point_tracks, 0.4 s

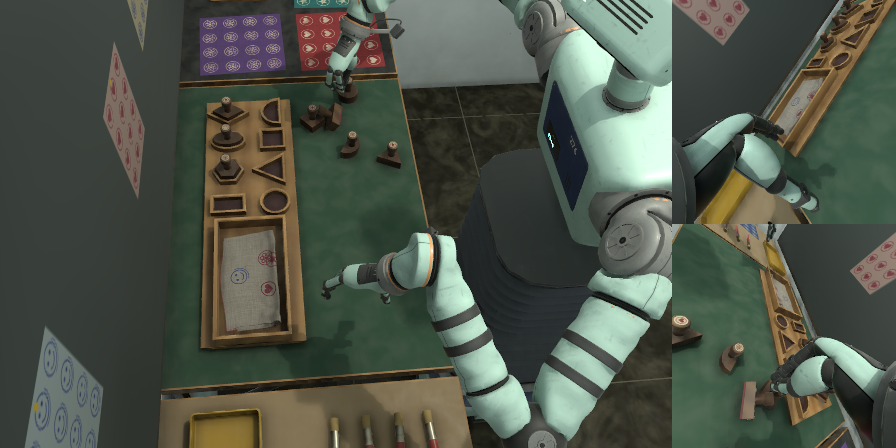R 12 -297 1332, -2 53 85, -64 65 -41, 0, tips 12 35 105, 18 44 106, 4 44 105. L 37 121 1057, -3 54 84, 98 16 -6, 81, tips 13 10 103, 18 -89 104, 3 -90 106. Base. Camera 1095, 3 -53 -85
0: (342.1, 42.5, 1.230)
1: (343.4, 82.9, 1.336)
2: (337.5, 88.1, 1.328)
3: (0.012, 0.035, 0.105)
4: (0.018, 0.044, 0.106)
5: (0.004, 0.044, 0.105)
10: (361.7, 259.7, 0.955)
11: (385.8, 298.7, 1.053)
12: (327.8, 288.7, 1.060)
13: (0.013, 0.010, 0.103)
14: (0.018, -0.089, 0.104)
15: (0.003, -0.090, 0.106)
base: (0.000, 0.000, 0.000)

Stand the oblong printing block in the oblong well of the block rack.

0: (336.7, 43.8, 1.237)
1: (349.6, 75.1, 1.356)
2: (327.3, 99.7, 1.319)
3: (0.012, -0.006, 0.105)
4: (0.018, 0.085, 0.106)
5: (0.003, 0.080, 0.107)
10: (361.7, 259.8, 0.955)
11: (385.7, 298.8, 1.053)
12: (327.8, 288.8, 1.060)
13: (0.013, 0.011, 0.104)
